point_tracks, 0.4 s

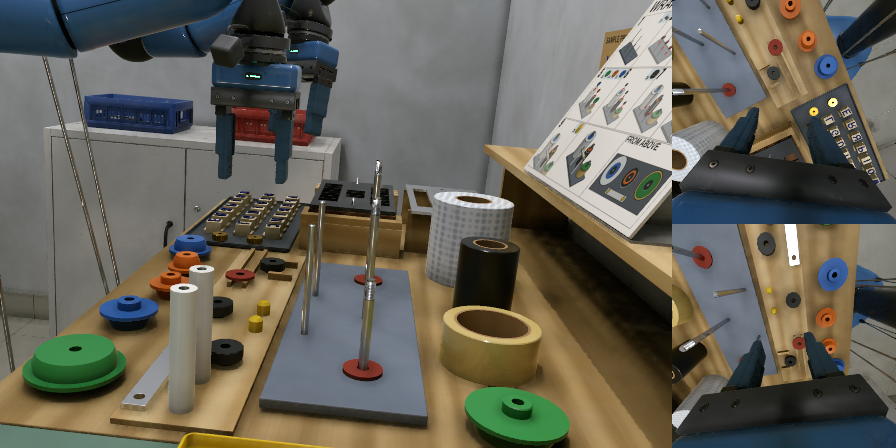R -97 -64 748, -7 97 23, -100 -9 5, 56. L -63 -150 970, -16 99 2, -75 -13 65, 68. Base. Camera 303, 8 -97 -24
0: (257.1, 64.0, 0.720)
1: (284.5, 171.5, 0.746)
2: (220.7, 166.2, 0.750)
10: (306.3, 47.0, 0.968)
11: (273.7, 124.0, 0.999)
12: (314.5, 126.0, 0.942)
base: (0.000, 0.000, 0.000)

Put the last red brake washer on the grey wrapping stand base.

0: (244.5, 93.8, 0.781)
1: (270.0, 192.1, 0.808)
2: (211.1, 186.9, 0.812)
10: (271.7, 57.2, 0.986)
11: (247.7, 132.7, 1.033)
12: (272.9, 135.8, 0.961)
